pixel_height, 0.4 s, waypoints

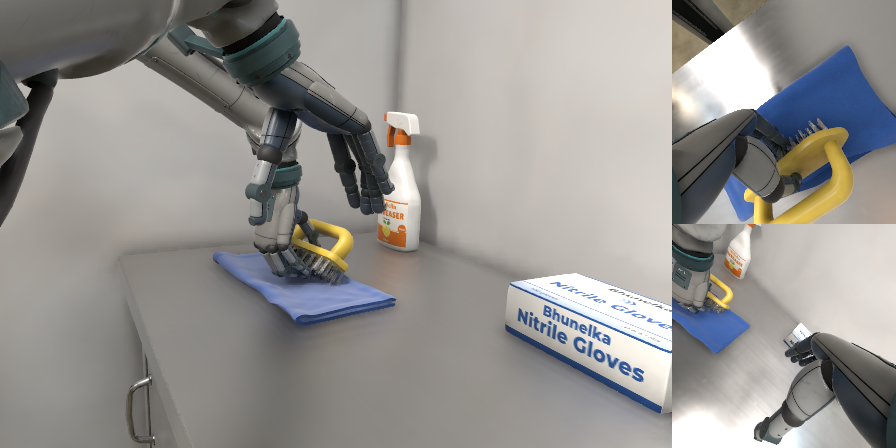R -19 91 502, 0 100 1, 82 -1 58, 93, tips 15 -10 122, 21 103 119, 4 105 123, -12 106 119, -28 102 98. L -47 235 818, 56 70 45, 55 -72 43, 33, tips 15 -19 122, 21 -67 123, 4 -67 123, -12 -69 119, -27 -67 108. Camera 276, 1 21 98, 100 -3 0

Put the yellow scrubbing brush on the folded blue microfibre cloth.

R312204184t500500500i500500501m500500500r500500500l500500500 L292258042495500505516t501505500i500490500m500490500r500492500l500491500
